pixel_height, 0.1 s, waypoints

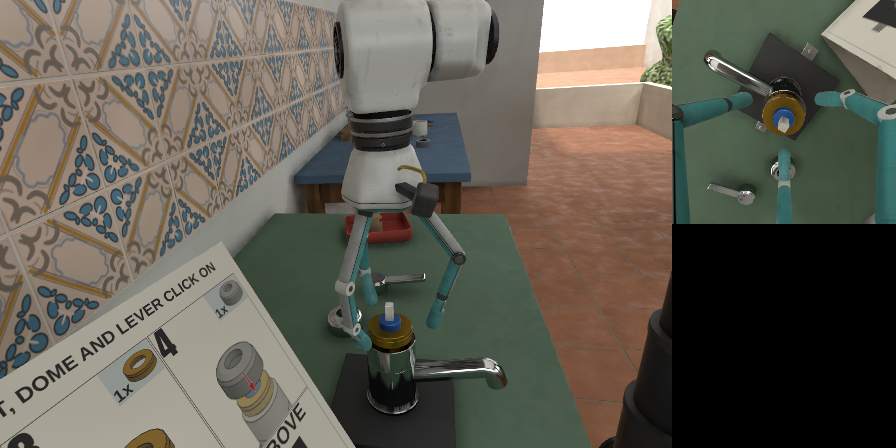R 37 295 411, 0 100 0, -98 0 18, 81, tips 0 -47 199, 41 23 199, -41 24 199. Base. Camera 426, -3 39 92, 100 8 0

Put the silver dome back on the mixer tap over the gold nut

R382268189500500500501t500500500i500500500m500500500
